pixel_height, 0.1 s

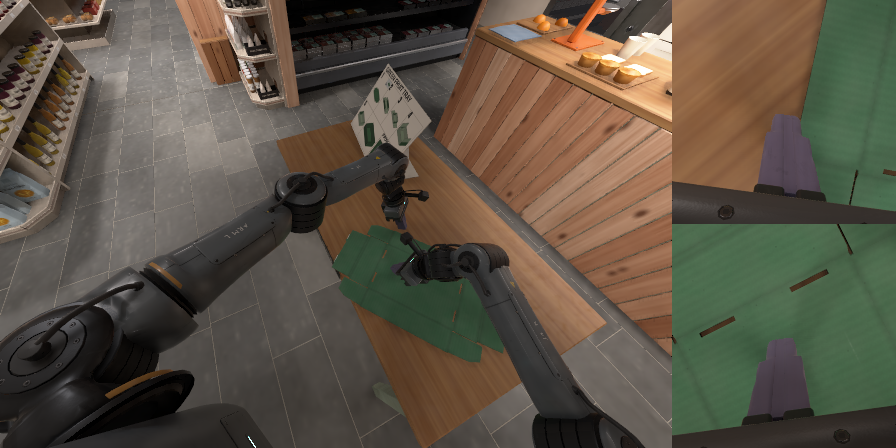R 190 675 262, -30 91 29, 70 0 72, 0. L 234 676 426, 38 90 -19, -43 -1 -91, 0. Base. Camera 705, 0 84 54, 100 0 0

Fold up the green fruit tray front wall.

R393267023500498500501 L401222025501503500501 B500500500
